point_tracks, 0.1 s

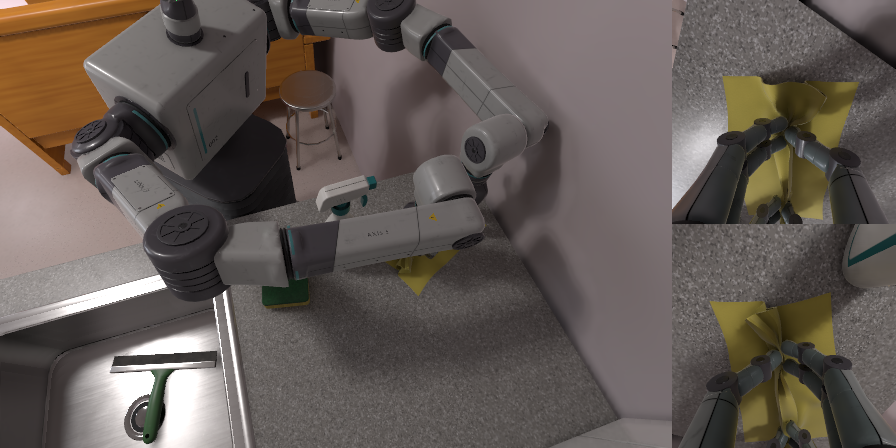R 165 48 719, 0 46 89, -68 -65 33, 0, tips 0 -11 145, 12 5 146, -12 6 147. L 256 -29 759, -1 45 89, 69 65 -32, 0, tips 0 9 145, 12 -4 146, -12 -3 146. Camera 1602, -1 -47 -88
0: (423.9, 219.2, 0.612)
1: (414.2, 248.2, 0.716)
2: (407.2, 242.0, 0.722)
3: (0.000, -0.011, 0.145)
4: (0.012, 0.005, 0.146)
5: (-0.012, 0.006, 0.147)
10: (465.5, 180.9, 0.652)
11: (449.9, 213.3, 0.755)
12: (442.9, 207.7, 0.762)
13: (0.000, 0.009, 0.145)
14: (0.012, -0.004, 0.146)
15: (-0.012, -0.003, 0.146)

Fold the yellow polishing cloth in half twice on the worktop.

0: (422.5, 222.8, 0.623)
1: (413.1, 250.9, 0.726)
2: (406.2, 244.8, 0.733)
3: (0.000, 0.002, 0.140)
4: (0.012, -0.005, 0.142)
5: (-0.012, -0.005, 0.142)
10: (463.6, 184.2, 0.663)
11: (448.6, 215.7, 0.767)
12: (441.7, 210.1, 0.773)
13: (0.000, -0.003, 0.139)
14: (0.012, 0.006, 0.142)
15: (-0.012, 0.006, 0.142)
